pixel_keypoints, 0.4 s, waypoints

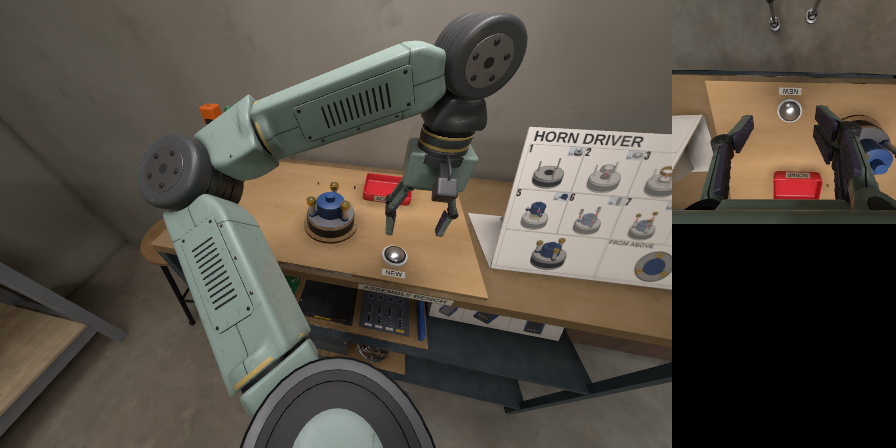R 143 1 405, 0 72 70, -98 -13 14, 76. Base. Camera 437, 0 -71 -70

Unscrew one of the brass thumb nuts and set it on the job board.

R538376647545466619516455620 B500500500
